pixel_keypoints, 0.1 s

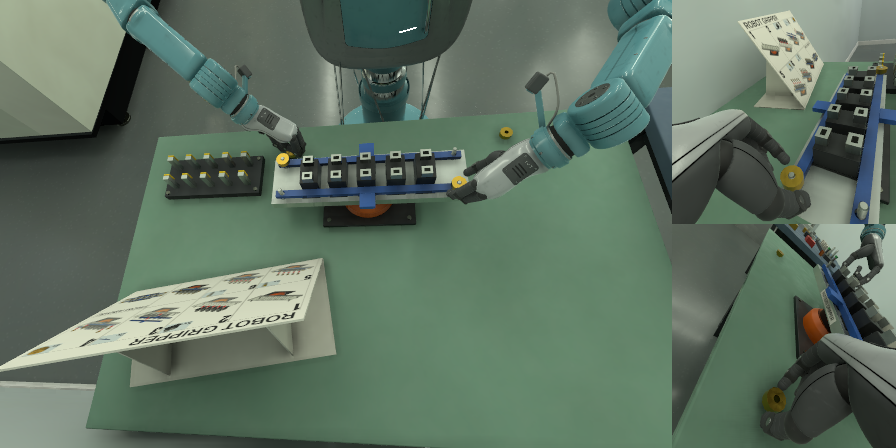R -109 -178 797, 13 36 92, 91 34 -26, 18, tips 15 23 124, 15 70 125, 7 43 74. L 228 -76 604, -26 2 97, 66 -73 19, 23, tips 16 -20 124, 15 -73 126, 7 -43 74. Base. Camera 678, -13 -36 -92

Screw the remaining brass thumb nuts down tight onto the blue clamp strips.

R440340505449387503460393505t500503500i500496500m500500500 L677410470633414477617443475t500500500i500500500m500500500 B500500500
